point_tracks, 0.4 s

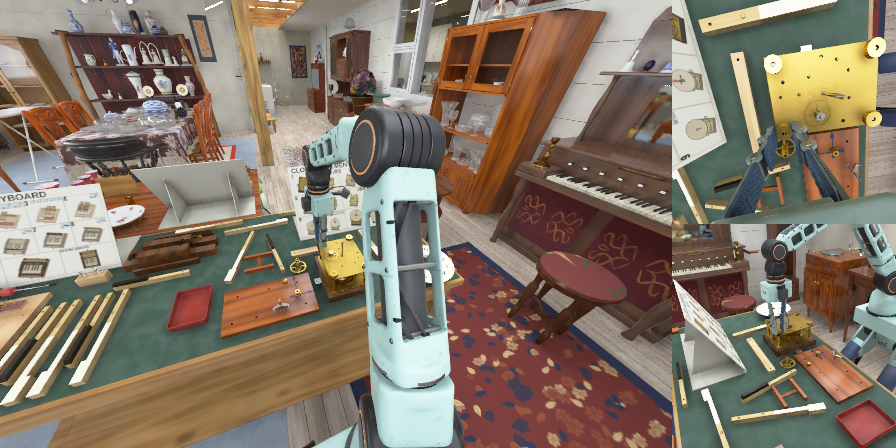R -52 52 756, 0 82 57, 42 52 -74, 25. Base. Camera 602, 0 -81 -58
0: (318.3, 207.7, 0.688)
1: (317.3, 234.6, 0.773)
2: (322.2, 242.1, 0.739)
base: (0.000, 0.000, 0.000)

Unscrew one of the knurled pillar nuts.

0: (318.5, 207.7, 0.687)
1: (317.3, 237.3, 0.760)
2: (322.2, 239.3, 0.752)
